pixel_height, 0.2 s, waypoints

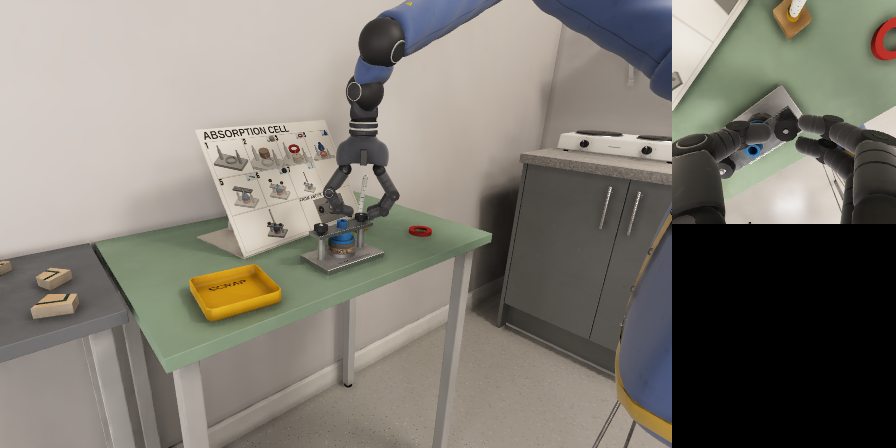R 58 272 844, 0 100 0, 100 0 -1, 29, tips 0 -26 158, 15 25 160, -15 25 160. Base. Camera 359, 0 33 94, 100 -1 0

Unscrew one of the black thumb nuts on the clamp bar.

R359215086500550500499i500500500m500500500 B500500500
